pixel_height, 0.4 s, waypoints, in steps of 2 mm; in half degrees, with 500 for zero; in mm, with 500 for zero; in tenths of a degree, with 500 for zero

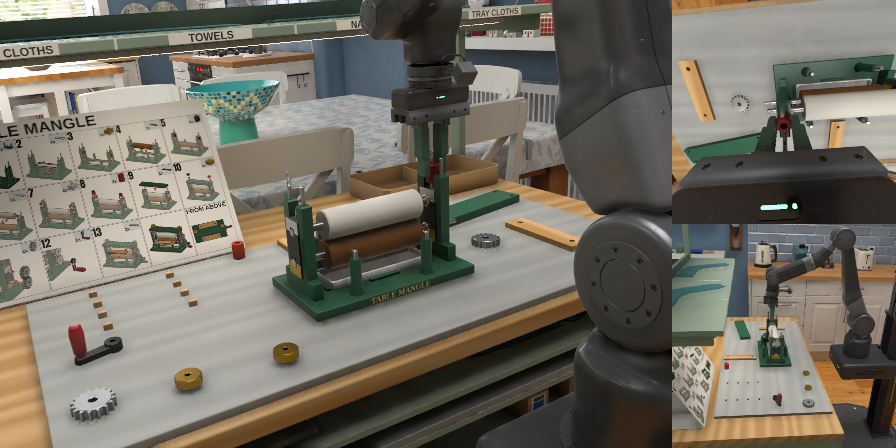R 130 234 933, 0 100 0, -87 0 -49, 20. Base. Camera 1184, -2 32 95, 100 7 0

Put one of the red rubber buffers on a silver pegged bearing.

R431169473500500500494 B500500500
